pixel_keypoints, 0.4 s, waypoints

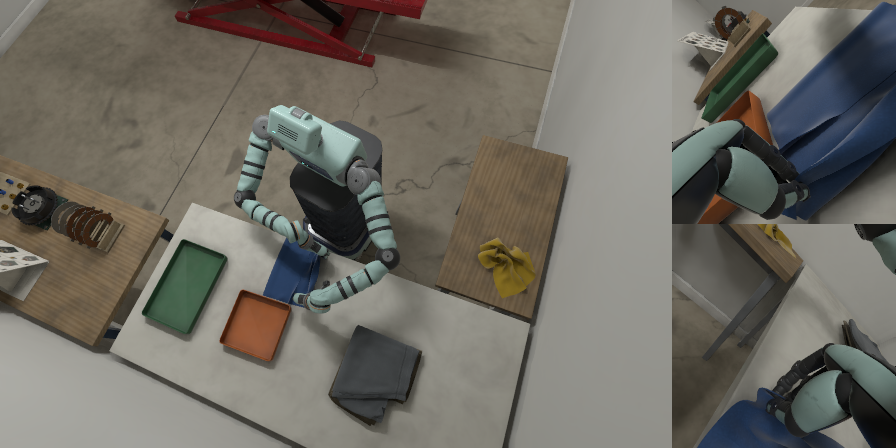R -54 128 1609, 12 36 92, 84 46 -29, 0, tips 15 36 102, 17 47 103, 3 39 106. L -130 312 1545, 10 35 93, 97 15 -17, 0, tips 16 -26 104, 17 -36 103, 4 -34 103. Base. Camera 1580, -10 -36 -93

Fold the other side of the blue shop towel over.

R474523496478537495482540495t502523487i500489495m502487492 L453599496463608495458608495t501469485i496519488m501507496 B500500500
